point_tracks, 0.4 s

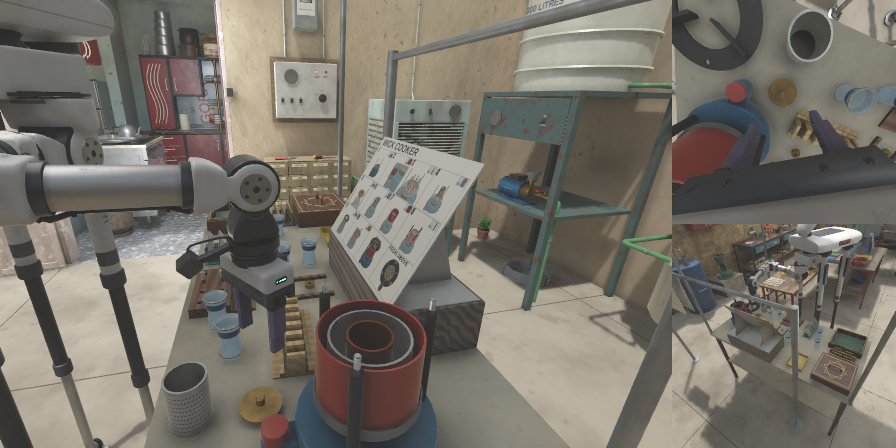R -112 158 501, -1 94 34, -73 -24 63, 68. Base. Camera 471, 2 -94 -35
0: (253.9, 256.4, 0.459)
1: (278.2, 343.1, 0.473)
2: (243.0, 316.8, 0.529)
base: (0.000, 0.000, 0.000)

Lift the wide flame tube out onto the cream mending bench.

0: (279.9, 192.9, 0.417)
1: (300.1, 293.5, 0.423)
2: (268.9, 265.0, 0.494)
